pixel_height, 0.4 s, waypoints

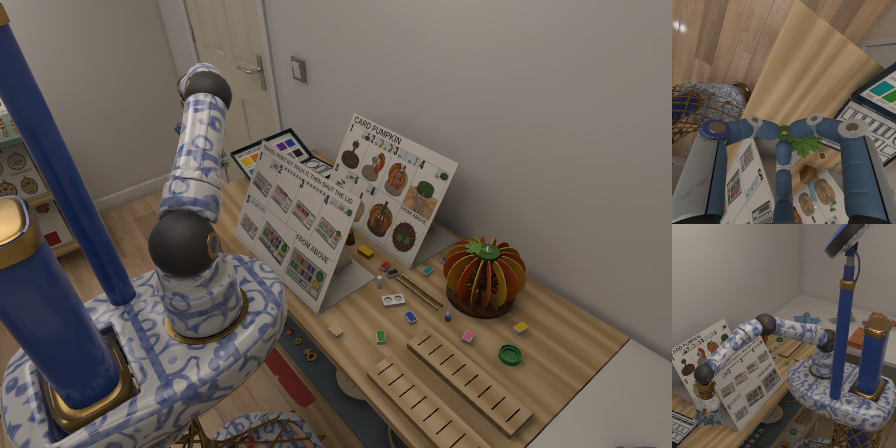R -416 658 1182, 0 100 1, 80 -1 60, 14, tips 0 -14 132, 14 7 132, -13 7 132. Base. Camera 821, -4 60 80, 100 6 0

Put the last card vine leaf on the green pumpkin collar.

R214144246499500500486t500502498i494499496m505499497 B500500500
